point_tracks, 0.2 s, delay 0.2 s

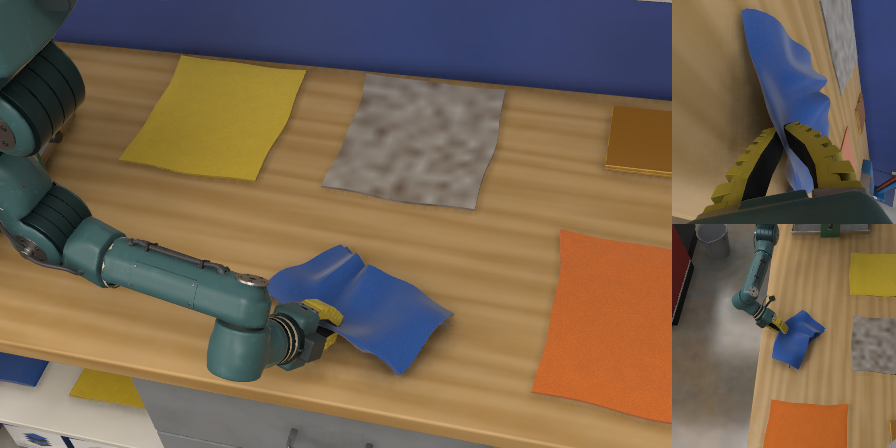R -7 147 1416, 50 -5 87, 30 -93 -22, 3. Camera 1175, -10 -67 -74
0: (285.7, 336.0, 1.312)
1: (328.0, 330.7, 1.419)
2: (332.6, 316.7, 1.414)

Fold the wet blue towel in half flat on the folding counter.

0: (285.4, 335.9, 1.313)
1: (325.1, 338.6, 1.422)
2: (335.0, 308.5, 1.411)
